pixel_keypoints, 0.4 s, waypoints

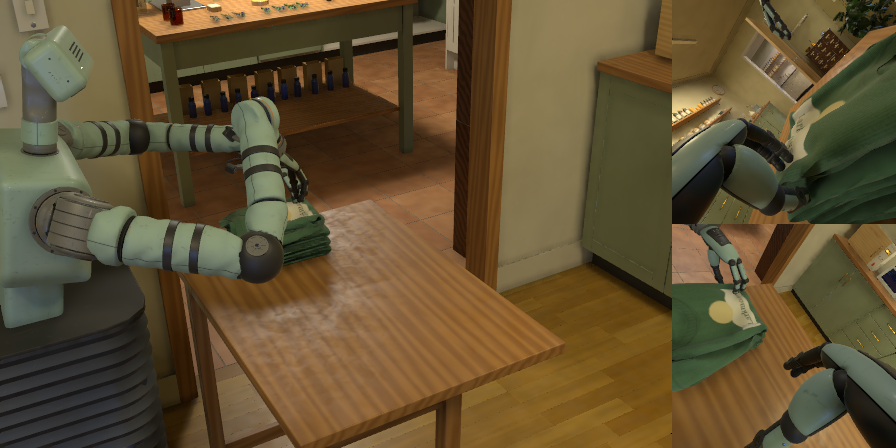R -115 -53 1618, -14 92 36, 73 -14 66, 81, tips 13 -11 103, 18 89 104, 3 90 105. L -111 -58 1925, 36 92 15, -64 12 76, 30, tips 13 -18 105, 18 -60 105, 3 -60 105. Base. Camera 903, -5 -89 -45

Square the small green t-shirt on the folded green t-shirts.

R451377500t500501500i500500500m500499500 L436395500449466497458462502t500493500i500504500m500505500 B500500500
